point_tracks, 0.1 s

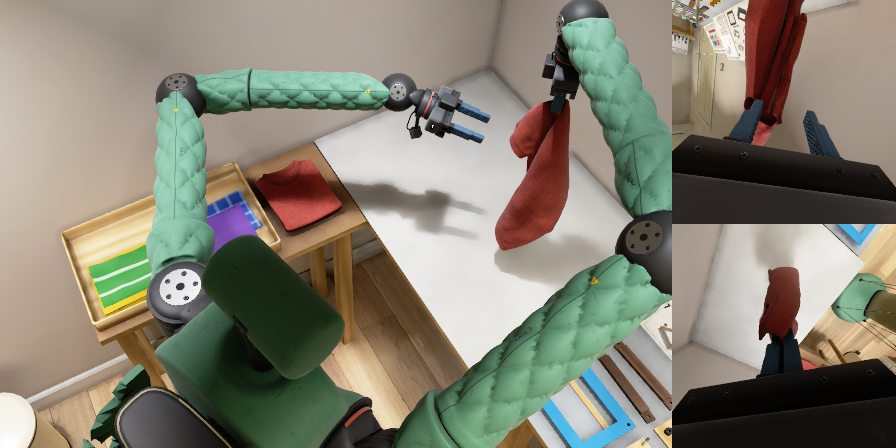R 450 -243 1448, 4 57 82, -30 79 -54, 3. L 334 -221 1636, 92 39 0, 33 -78 53, 55. Base. Camera 1620, -4 -57 -82
0: (570.0, 58.9, 1.350)
1: (557.0, 99.9, 1.454)
2: (555.5, 107.7, 1.442)
10: (432.2, 106.4, 1.636)
11: (483.8, 115.3, 1.656)
12: (476.6, 138.5, 1.616)
base: (0.000, 0.000, 0.000)

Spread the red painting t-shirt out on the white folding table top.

0: (569.9, 58.9, 1.350)
1: (557.0, 99.7, 1.455)
2: (555.5, 107.9, 1.442)
10: (432.2, 106.4, 1.636)
11: (483.9, 115.3, 1.656)
12: (476.6, 138.5, 1.616)
